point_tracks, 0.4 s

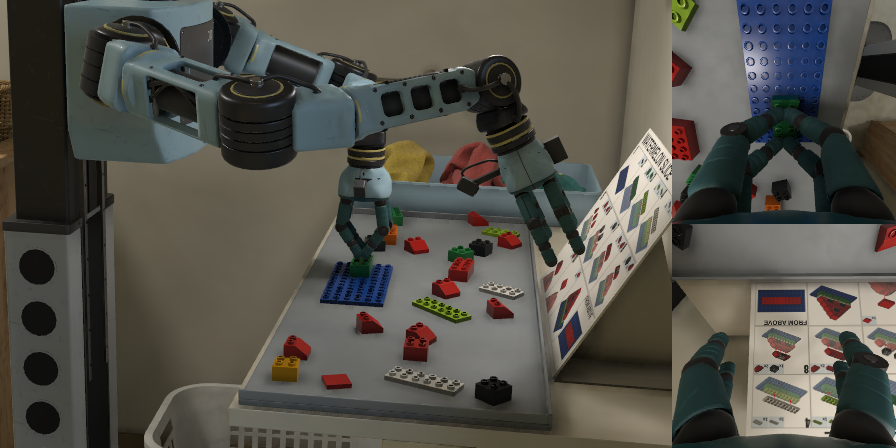R 291 17 1453, 45 88 16, 13 -25 96, 112, tips 19 -66 131, 19 66 131, -19 66 131, -19 -66 131. L 43 35 1801, -3 97 26, -99 -6 13, 0, tips 19 6 132, 19 -6 132, -19 -7 131, -19 6 131. Base. Camera 559, 3 -97 -26
0: (519.6, 154.0, 1.433)
1: (562.1, 249.8, 1.389)
2: (556.2, 223.3, 1.516)
3: (0.019, -0.066, 0.131)
4: (0.019, 0.066, 0.131)
5: (-0.019, 0.066, 0.131)
6: (-0.019, -0.066, 0.131)
10: (364.6, 172.0, 1.770)
11: (355.9, 244.5, 1.802)
12: (368.2, 245.3, 1.800)
13: (0.019, 0.006, 0.132)
14: (0.019, -0.006, 0.132)
15: (-0.019, -0.007, 0.131)
16: (-0.019, 0.006, 0.131)
base: (0.000, 0.000, 0.000)

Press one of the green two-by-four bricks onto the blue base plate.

0: (519.6, 154.1, 1.433)
1: (562.1, 249.8, 1.389)
2: (556.2, 223.5, 1.516)
10: (363.9, 174.7, 1.772)
11: (355.2, 247.1, 1.804)
12: (367.5, 247.9, 1.802)
13: (0.019, -0.023, 0.112)
14: (0.019, 0.034, 0.098)
15: (-0.019, 0.031, 0.100)
16: (-0.019, -0.032, 0.099)
